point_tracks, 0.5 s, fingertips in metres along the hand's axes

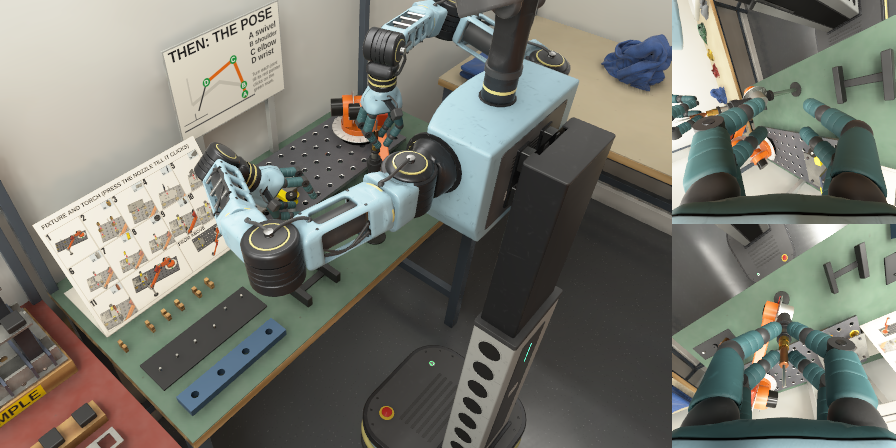R 97 -194 1313, 1 71 71, -94 25 -24, 4, tips 19 -10 131, 19 11 131, -19 12 131, -19 -12 132. L -76 -53 1270, 69 27 67, -59 74 31, 38, tips 18 27 131, 19 -27 131, -19 -27 131, -19 27 131. Base. Camera 1987, -1 -71 -70
0: (380.8, 90.0, 1.228)
1: (383.4, 135.3, 1.316)
2: (373.3, 137.7, 1.310)
3 thumb: (0.019, -0.010, 0.131)
4 index: (0.019, 0.011, 0.131)
5 middle: (-0.019, 0.012, 0.131)
6 ring: (-0.019, -0.012, 0.132)
10: (256.9, 181.0, 1.189)
11: (292.4, 208.9, 1.279)
12: (307.8, 188.4, 1.261)
13 thumb: (0.018, 0.027, 0.131)
14 index: (0.019, -0.027, 0.131)
15 middle: (-0.019, -0.027, 0.131)
16 ring: (-0.019, 0.027, 0.131)
base: (0.000, 0.000, 0.000)

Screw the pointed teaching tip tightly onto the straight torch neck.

0: (375.0, 90.2, 1.229)
1: (377.0, 137.5, 1.312)
2: (368.4, 135.8, 1.316)
3 thumb: (0.019, -0.003, 0.130)
4 index: (0.019, 0.003, 0.128)
5 middle: (-0.019, 0.004, 0.129)
6 ring: (-0.019, -0.006, 0.128)
10: (256.8, 180.9, 1.189)
11: (292.3, 208.9, 1.279)
12: (307.8, 188.4, 1.261)
14 index: (0.019, -0.028, 0.131)
16 ring: (-0.019, 0.026, 0.131)
